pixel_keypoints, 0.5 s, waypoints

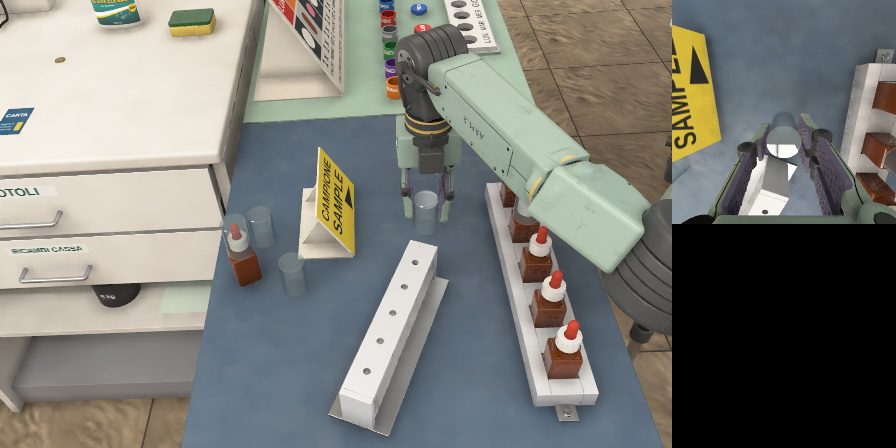R 134 -29 926, 8 70 71, 100 -5 -5, 35. Base. Camera 715, -8 -70 -71

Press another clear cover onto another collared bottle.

R609295406589409414622406415
